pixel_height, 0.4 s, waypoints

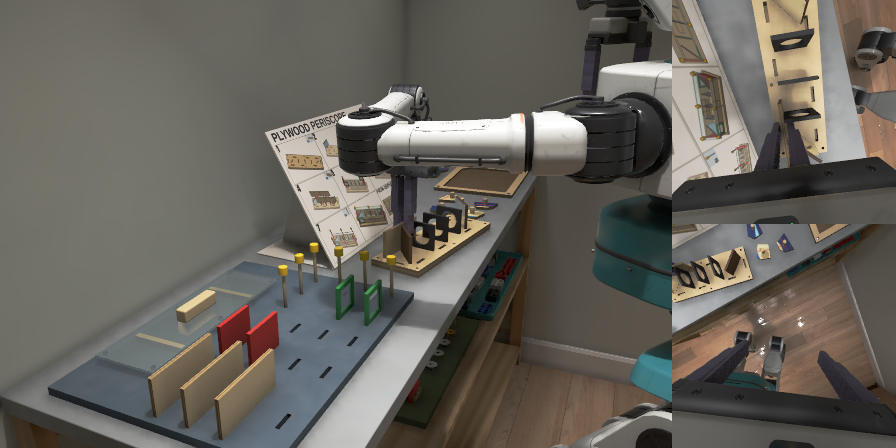R 553 188 1216, 0 100 0, 88 0 48, 128. L 129 421 1153, 0 100 0, 79 0 -61, 13. Base. Camera 483, -1 34 94, 100 2 0

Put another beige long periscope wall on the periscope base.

R611103296 L399202122500500500504 B500500500
